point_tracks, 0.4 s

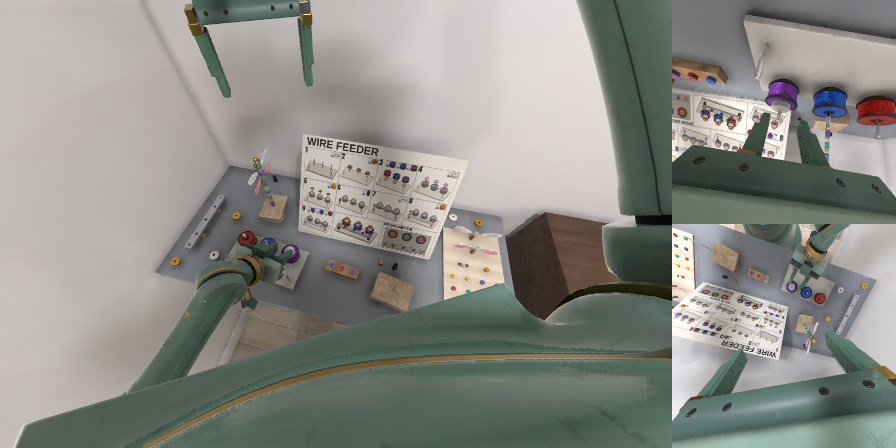R -101 -210 328, 0 53 85, -97 22 -14, 110. L -149 72 612, 31 -21 93, -91 -36 22, 38. Base. Head -15 58. Camera 641, 0 -53 -85
0: (235.1, -48.3, 0.226)
1: (309.7, 73.7, 0.337)
2: (220.1, 85.4, 0.319)
10: (251.8, 266.3, 0.501)
11: (271.6, 245.4, 0.619)
12: (289.8, 253.6, 0.606)
base: (0.000, 0.000, 0.000)
head: (-0.262, 1.012)

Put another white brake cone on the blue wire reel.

0: (234.7, -48.1, 0.227)
1: (309.4, 73.7, 0.337)
2: (219.9, 85.4, 0.319)
10: (215.7, 254.4, 0.490)
11: (240.2, 245.0, 0.614)
12: (257.8, 253.2, 0.601)
head: (-0.261, 1.012)
